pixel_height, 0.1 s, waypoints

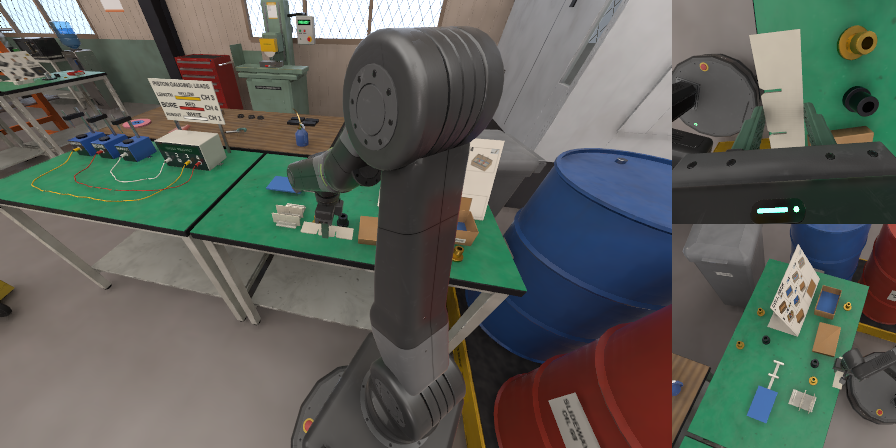R -28 498 516, -3 100 6, 18 -6 98, 45. Base. Camera 602, 0 68 73, 100 0 0

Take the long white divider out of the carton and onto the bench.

R314235077492502497495
